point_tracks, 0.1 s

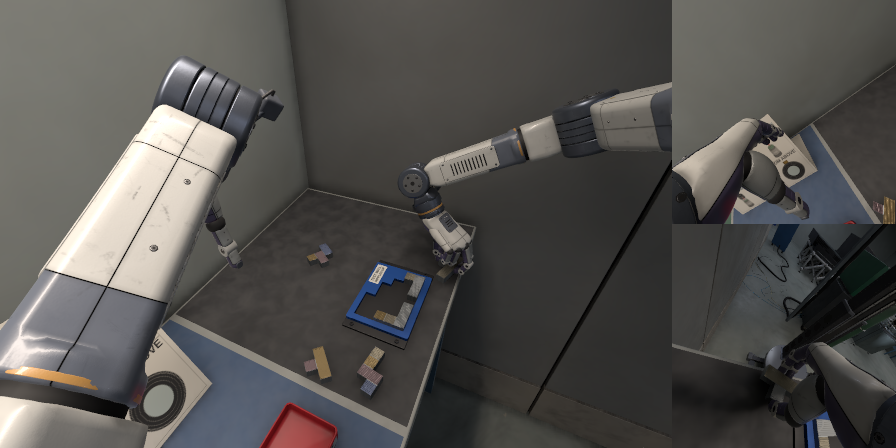R 273 91 837, 6 79 61, 69 41 -60, 38, tips 15 20 124, 23 72 125, 6 72 125, -10 40 60, -21 40 55. L -179 31 459, 6 79 60, 89 23 -40, 96, tips 15 12 123, 21 -106 124, 4 -106 125, -13 -107 122, -28 -104 102. Base. Camera 1481, -6 -79 -60
0: (455.7, 221.3, 0.764)
1: (437.9, 255.4, 0.854)
2: (459.1, 266.7, 0.820)
3: (0.015, 0.020, 0.124)
4: (0.023, 0.072, 0.125)
5: (0.006, 0.072, 0.125)
6: (-0.010, 0.040, 0.060)
7: (-0.021, 0.040, 0.055)
10: (167.1, 165.1, 0.386)
11: (233.0, 258.5, 0.436)
12: (168.7, 235.5, 0.482)
13: (0.015, 0.012, 0.123)
14: (0.021, -0.106, 0.124)
15: (0.004, -0.106, 0.125)
16: (-0.013, -0.107, 0.122)
17: (-0.028, -0.104, 0.102)
base: (0.000, 0.000, 0.000)

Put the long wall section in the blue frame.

0: (456.0, 215.3, 0.752)
1: (440.8, 251.6, 0.838)
2: (456.3, 260.5, 0.811)
3: (0.017, 0.048, 0.116)
4: (0.022, 0.057, 0.121)
5: (0.006, 0.057, 0.120)
6: (-0.010, 0.041, 0.057)
7: (-0.021, 0.040, 0.053)
10: (167.0, 165.1, 0.386)
11: (232.9, 258.6, 0.435)
12: (168.7, 235.5, 0.482)
